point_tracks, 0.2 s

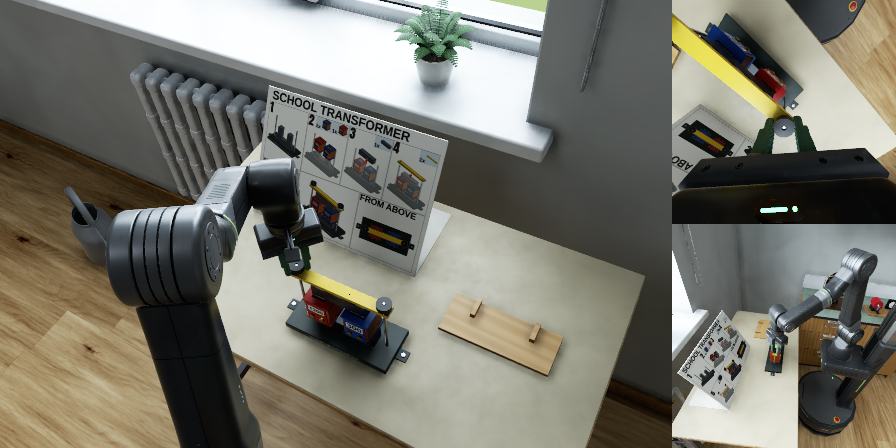R -73 77 1174, 10 63 77, -95 29 -12, 27. Base. Camera 1110, -10 -63 -77
0: (285.3, 223.8, 1.082)
1: (307.7, 260.8, 1.177)
2: (283.6, 268.2, 1.171)
base: (0.000, 0.000, 0.000)

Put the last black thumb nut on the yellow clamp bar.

0: (285.4, 224.0, 1.082)
1: (301.1, 262.7, 1.176)
2: (290.4, 265.8, 1.174)
